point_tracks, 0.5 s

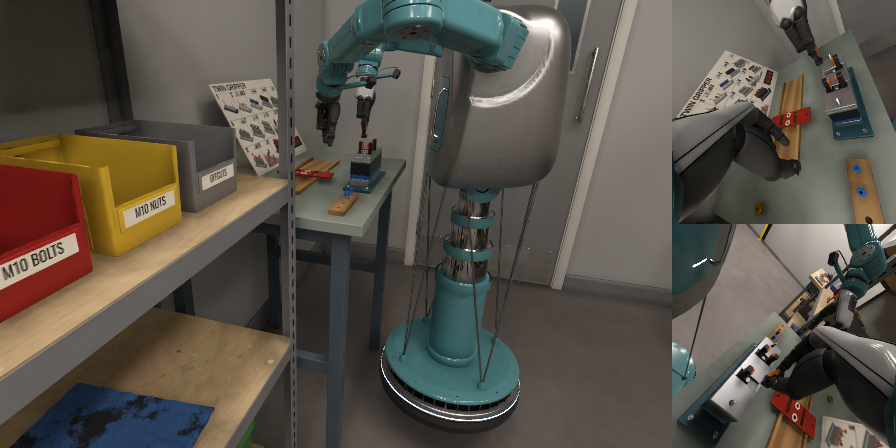R 84 -296 1254, -5 93 37, -26 35 -90, 1, tips 16 35 124, 16 57 125, 6 45 62. L -21 -219 1084, -2 93 36, 30 35 -89, 15, tips 15 -26 125, 15 -68 126, 6 -43 74. Base. Camera 1210, 3 -93 -37
0: (366.3, 81.3, 1.210)
1: (364.0, 123.2, 1.263)
2: (362.6, 124.2, 1.245)
3: (0.016, 0.035, 0.124)
4: (0.016, 0.057, 0.125)
5: (0.006, 0.045, 0.062)
10: (327.5, 89.3, 1.042)
11: (328.7, 139.3, 1.069)
12: (324.9, 137.0, 1.100)
13: (0.015, -0.026, 0.125)
14: (0.015, -0.068, 0.126)
15: (0.006, -0.043, 0.074)
base: (0.000, 0.000, 0.000)

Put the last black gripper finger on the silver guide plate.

0: (368.0, 91.6, 1.219)
1: (365.4, 132.8, 1.272)
2: (364.2, 133.8, 1.254)
3: (0.017, 0.044, 0.121)
4: (0.018, 0.048, 0.122)
10: (327.6, 89.3, 1.042)
11: (328.7, 139.2, 1.069)
12: (324.8, 136.9, 1.101)
14: (0.015, -0.069, 0.126)
15: (0.006, -0.044, 0.075)
